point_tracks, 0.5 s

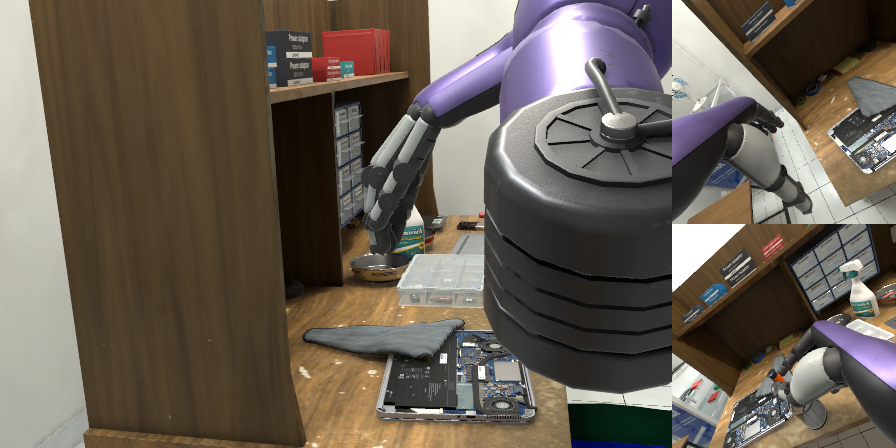R 364 -3 1337, -58 53 -62, -77 -9 64, 6, tips 26 57 217, 28 100 219, 11 79 110, -17 76 98, -39 73 89. L 160 7 820, 6 97 22, 96 0 -26, 168, tips 26 18 216, 37 -182 218, 7 -183 219, -22 -184 213, -49 -181 180. Camera 502, -6 -97 -22
0: (555.9, 189.3, 1.411)
1: (537.6, 222.2, 1.328)
2: (524.3, 221.0, 1.345)
3: (0.026, 0.057, 0.217)
4: (0.028, 0.100, 0.219)
5: (0.011, 0.079, 0.110)
6: (-0.017, 0.076, 0.098)
7: (-0.039, 0.073, 0.089)
10: (473.6, 123.4, 0.795)
11: (561.5, 229.7, 0.796)
12: (393.7, 228.8, 0.845)
13: (0.026, 0.018, 0.216)
14: (0.037, -0.182, 0.218)
15: (0.007, -0.183, 0.219)
16: (-0.022, -0.184, 0.213)
17: (-0.049, -0.181, 0.180)

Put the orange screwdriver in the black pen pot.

0: (556.3, 226.2, 1.427)
1: (536.3, 260.7, 1.346)
2: (526.3, 259.4, 1.359)
3: (0.026, 0.074, 0.212)
4: (0.030, 0.086, 0.214)
6: (-0.018, 0.076, 0.097)
7: (-0.038, 0.072, 0.090)
10: (473.7, 123.3, 0.795)
11: (561.7, 229.6, 0.795)
12: (393.8, 228.7, 0.845)
